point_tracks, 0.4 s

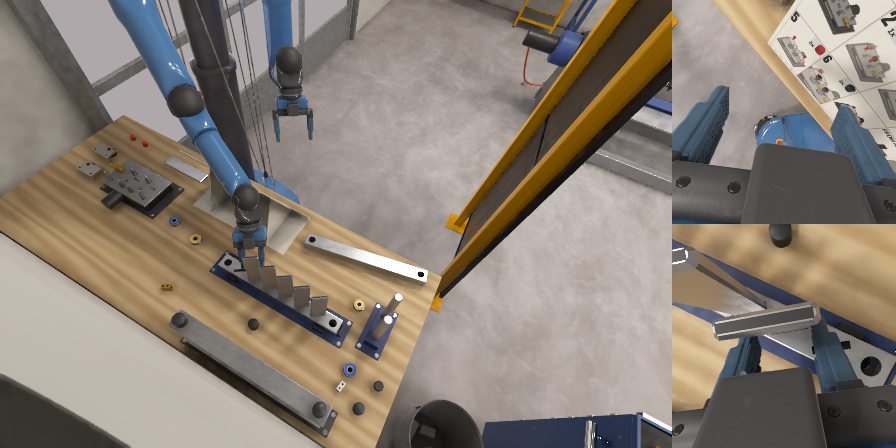R -261 126 1025, -2 90 43, -99 4 -13, 47. L -136 -286 1062, 0 81 59, -98 11 -16, 94. Base. Camera 1884, 9 -54 -84
0: (248.3, 228.9, 0.973)
1: (262.8, 262.5, 1.029)
2: (241.0, 263.7, 1.020)
10: (290.5, 96.9, 0.992)
11: (275.7, 136.3, 1.053)
12: (310.7, 133.9, 1.071)
base: (0.000, 0.000, 0.000)

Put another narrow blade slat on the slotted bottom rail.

0: (248.3, 228.9, 0.973)
1: (264.8, 262.2, 1.030)
2: (239.1, 263.7, 1.020)
10: (290.6, 97.3, 0.991)
11: (275.8, 136.7, 1.052)
12: (310.9, 134.3, 1.070)
